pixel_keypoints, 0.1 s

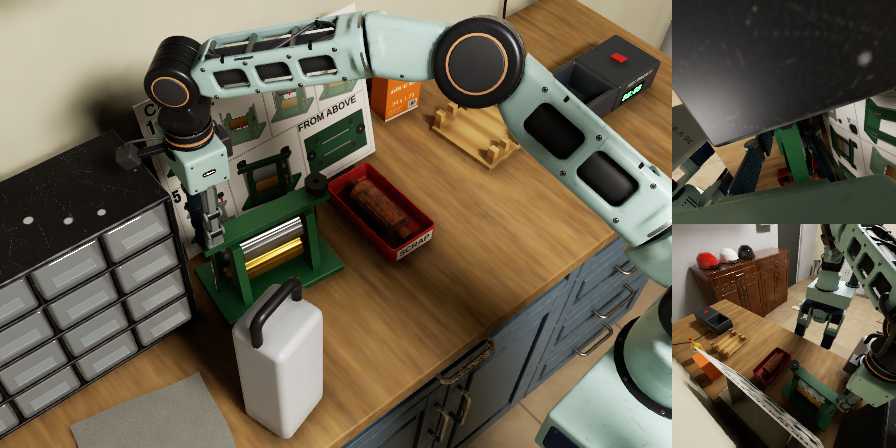R -190 1 1117, -1 64 77, -55 -65 53, 34. Base. Camera 1876, 1 -63 -77

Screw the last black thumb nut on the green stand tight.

R360417499372509507371493492
